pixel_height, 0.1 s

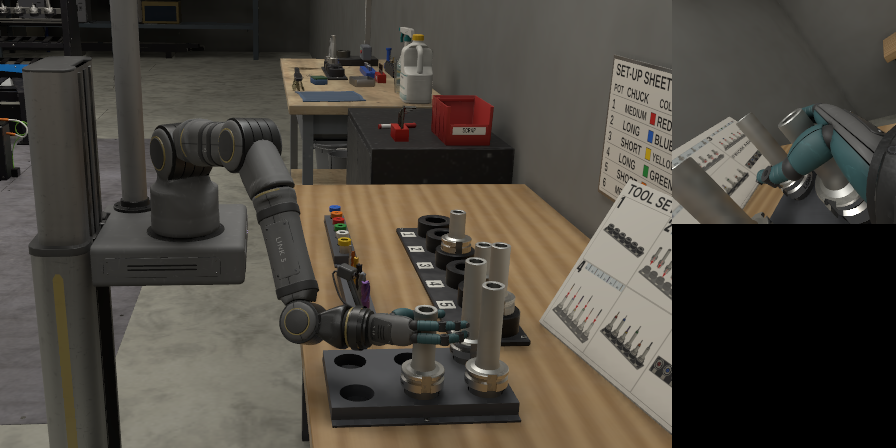R 173 487 1082, 96 0 29, 29 -12 -95, 66, tips 13 0 104, 20 79 105, 5 78 105. Base. Camera 616, 1 30 95, 100 -2 0

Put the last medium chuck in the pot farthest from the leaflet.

R451321127500500500499t500500500i500500500m501500500
